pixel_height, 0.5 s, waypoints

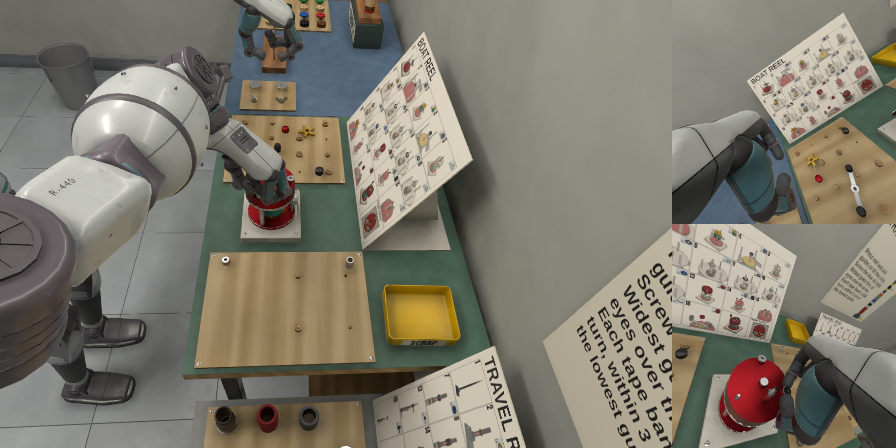R -95 621 552, 0 100 1, 88 0 -47, 2, tips 21 41 133, 27 72 136, 9 54 81. L -102 540 902, 0 100 -1, -100 0 -7, 13, tips 24 -35 134, 26 -81 135, 9 -54 93. Base. Camera 728, 6 78 62, 100 -8 0

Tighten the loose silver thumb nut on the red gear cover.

R259197106499500500508t502496500i499507500m500500508 L271058188500501500501t500501500i500499500m500500499 B500500500
